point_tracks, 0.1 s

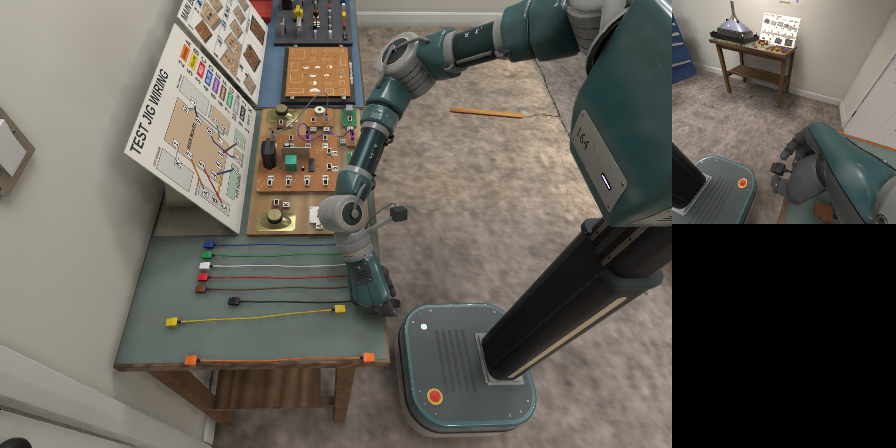R 117 159 823, 46 49 74, 2 82 -57, 13, tips 15 27 124, 15 67 125, 6 43 74, -10 41 66, -21 39 60. Base. Camera 1550, 1 -57 -82
0: (368.3, 277.4, 0.734)
1: (391.1, 292.9, 0.832)
2: (392.7, 308.1, 0.813)
3: (0.015, 0.027, 0.124)
4: (0.015, 0.067, 0.125)
5: (0.006, 0.043, 0.074)
6: (-0.010, 0.041, 0.066)
7: (-0.021, 0.039, 0.060)
base: (0.000, 0.000, 0.000)

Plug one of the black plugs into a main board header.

0: (366.6, 279.1, 0.740)
1: (390.2, 294.2, 0.837)
2: (391.7, 309.4, 0.818)
6: (-0.010, 0.041, 0.065)
7: (-0.021, 0.040, 0.059)
